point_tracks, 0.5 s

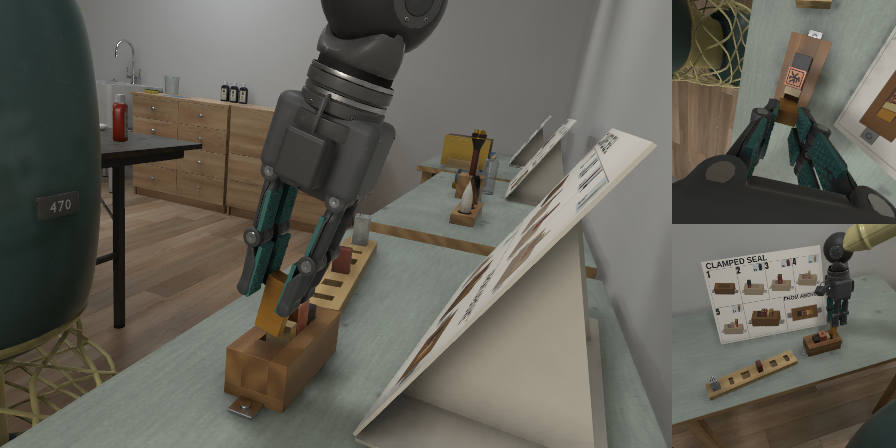R -45 44 410, -34 88 34, 87 43 -26, 24. Camera 274, 11 -96 -26
0: (328.8, 141.5, 0.370)
1: (259.1, 263.8, 0.416)
2: (303.1, 287.9, 0.404)

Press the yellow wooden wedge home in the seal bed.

0: (328.2, 149.9, 0.373)
1: (264.0, 273.2, 0.418)
2: (299.0, 292.2, 0.409)
